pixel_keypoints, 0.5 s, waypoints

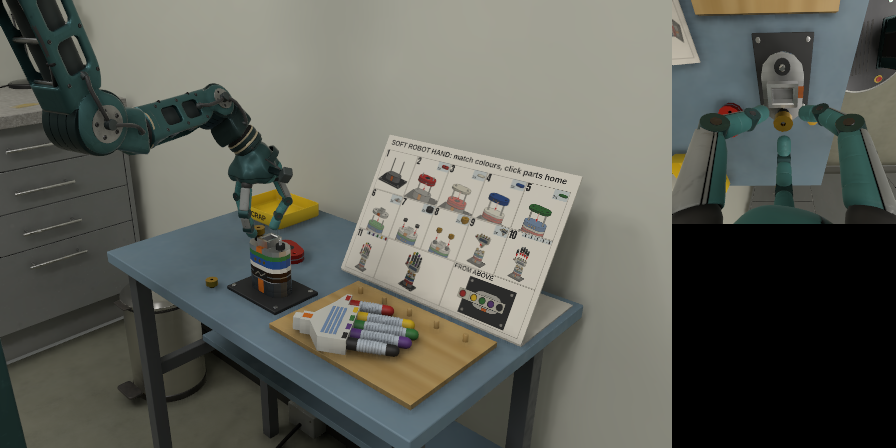R -150 0 1204, 1 92 38, -97 10 -22, 41, tips 0 -29 153, 25 14 153, -25 14 153. Base. Camera 590, -1 -93 -38

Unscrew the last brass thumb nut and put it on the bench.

R418410501430504479415492523t500500500i500500500m500500500 B500500500
